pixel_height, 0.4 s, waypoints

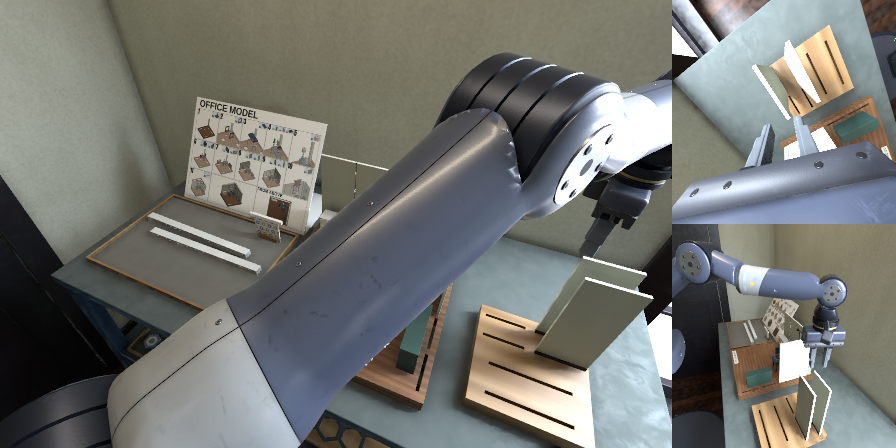R 415 386 416, 0 100 0, -64 0 -77, 30. Base. Camera 660, 1 65 76, 100 -1 0

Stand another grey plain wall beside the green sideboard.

R619251273500471499500 B500500500
